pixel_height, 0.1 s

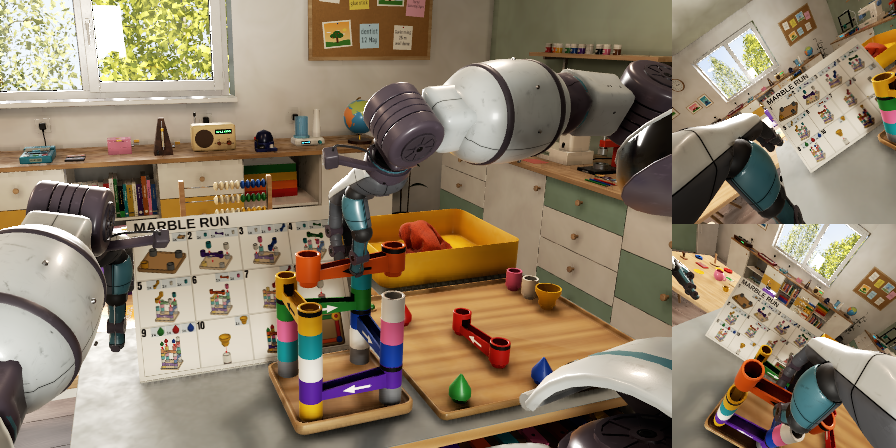R 26 329 887, -1 100 -1, -34 0 94, 19, tips 22 39 153, 34 78 154, 9 78 154. L -327 398 853, -5 98 20, 24 21 -95, 119, tips 22 14 152, 30 -130 154, 6 -130 154. Camera 604, 0 29 96, 100 -1 0

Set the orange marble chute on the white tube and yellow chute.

R352275251500500500485t502523492i498488496m499489495 L118308205
